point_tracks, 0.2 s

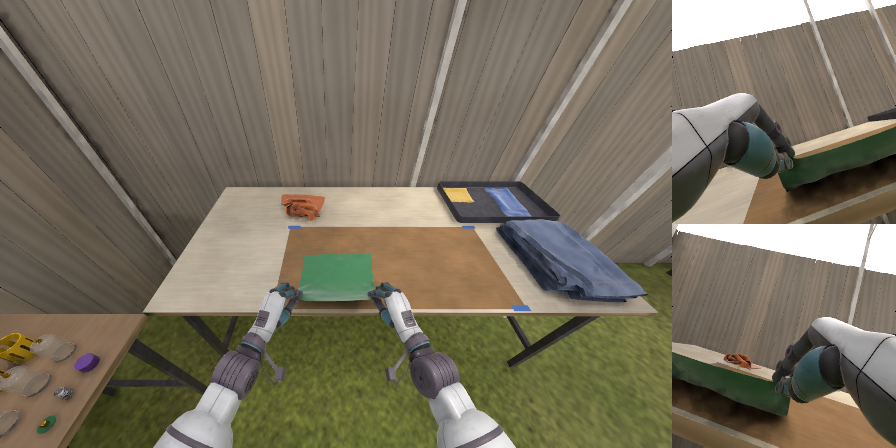R 126 235 724, -39 -3 92, 0 -100 -4, 0, tips 21 52 153, 33 64 155, 6 63 154. L -131 235 724, 39 -3 92, 0 100 3, 0, tips 21 -53 154, 31 -66 155, 5 -63 154. Base. Head 0 42. Camera 1551, 0 -74 -67
0: (398.4, 310.0, 0.614)
1: (374.1, 298.6, 0.725)
2: (374.1, 292.5, 0.724)
3: (0.021, 0.052, 0.153)
4: (0.033, 0.064, 0.155)
5: (0.006, 0.063, 0.154)
10: (270.4, 310.0, 0.614)
11: (294.7, 298.7, 0.725)
12: (294.6, 292.5, 0.724)
13: (0.021, -0.053, 0.154)
14: (0.031, -0.066, 0.155)
15: (0.005, -0.063, 0.154)
base: (0.000, 0.000, 0.000)
head: (-0.001, 0.732)

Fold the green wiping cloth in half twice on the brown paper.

0: (398.4, 310.1, 0.614)
1: (374.1, 298.6, 0.725)
2: (374.1, 292.5, 0.724)
3: (0.025, 0.080, 0.142)
4: (0.029, 0.047, 0.147)
5: (0.007, 0.056, 0.150)
10: (270.3, 309.9, 0.614)
11: (294.6, 298.6, 0.725)
12: (294.6, 292.5, 0.724)
13: (0.024, -0.077, 0.144)
14: (0.029, -0.048, 0.147)
15: (0.006, -0.056, 0.150)
head: (-0.001, 0.731)
